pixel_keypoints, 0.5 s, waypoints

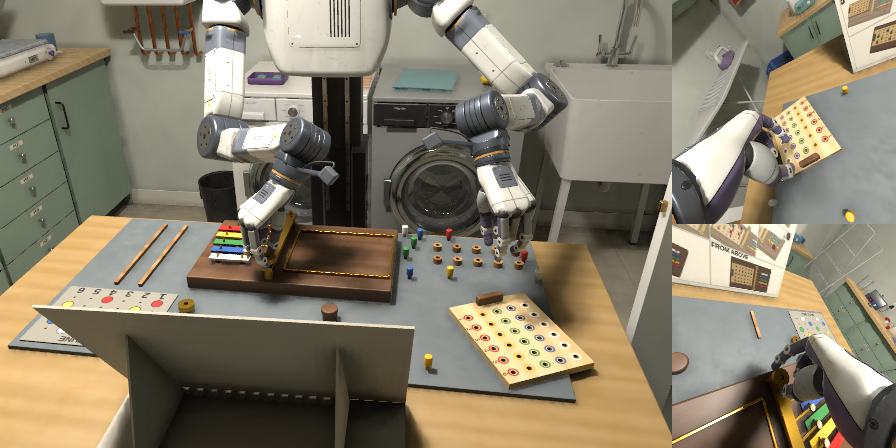R -127 59 1052, 2 87 48, -81 30 -50, 3, tips 0 33 125, 31 59 125, 7 44 71, -10 41 64, -21 41 57. L 269 37 969, 2 87 48, -30 -46 84, 12, tips 11 -26 124, 21 -72 125, 6 -34 78, -12 -67 121, -18 -33 68. Base. Camera 1490, -2 -88 -48

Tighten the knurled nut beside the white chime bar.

R425460500435544499426548501t513504498i491495497m500500500r500500500l500500500 L664435500651525498659536502t500500500i500500500m500500500r500500499l500500500 B500500500
